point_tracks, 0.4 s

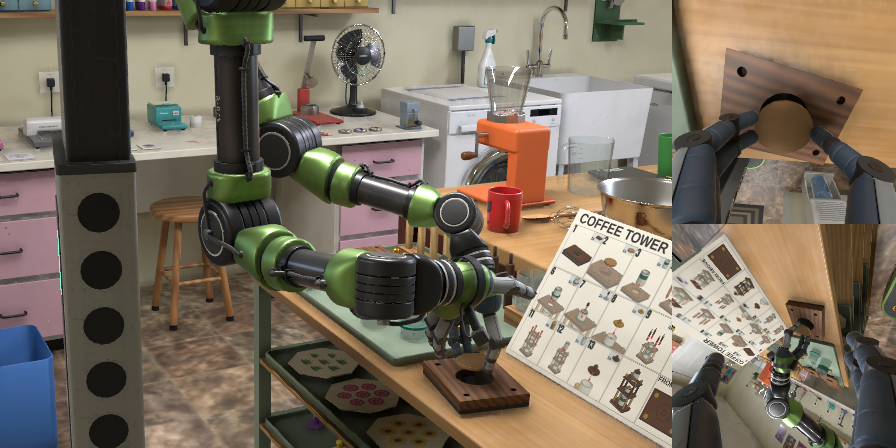R 204 133 1371, 38 42 83, -85 52 12, 126, tips 0 -75 146, 12 74 147, -12 74 147. L 235 222 1648, -2 96 27, 45 25 -86, 55, tips 0 37 145, 12 -35 147, -12 -35 147. Base. Camera 725, 2 -96 -27
0: (457.2, 286.5, 1.272)
1: (526.0, 291.5, 1.362)
2: (435.8, 344.2, 1.380)
3: (0.000, -0.075, 0.146)
4: (0.012, 0.074, 0.147)
5: (-0.012, 0.074, 0.147)
10: (478.7, 287.7, 1.615)
11: (487.5, 363.4, 1.615)
12: (461.9, 346.9, 1.680)
13: (0.000, 0.037, 0.145)
14: (0.012, -0.035, 0.147)
15: (-0.012, -0.035, 0.147)
base: (0.000, 0.000, 0.000)

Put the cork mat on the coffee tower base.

0: (457.4, 286.6, 1.272)
1: (526.2, 291.6, 1.362)
2: (436.0, 344.5, 1.380)
10: (478.9, 294.7, 1.619)
11: (485.1, 368.5, 1.625)
12: (464.5, 355.0, 1.677)
13: (0.000, 0.027, 0.144)
14: (0.012, -0.026, 0.145)
15: (-0.012, -0.026, 0.145)
